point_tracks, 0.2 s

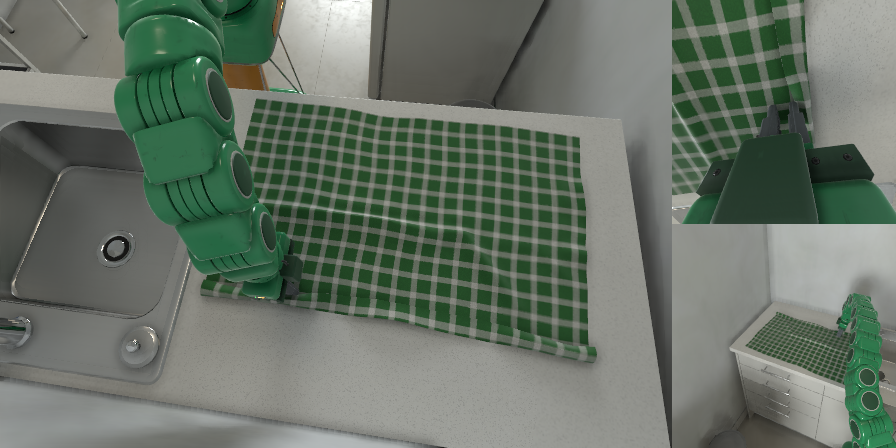R -78 100 649, 21 38 90, -14 92 -36, 16. Camera 1564, -5 -35 -93
0: (262.5, 260.9, 0.541)
1: (291.4, 271.2, 0.655)
2: (287.6, 291.9, 0.642)

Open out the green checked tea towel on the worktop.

0: (261.9, 264.7, 0.541)
1: (291.3, 272.3, 0.657)
2: (286.6, 297.6, 0.641)
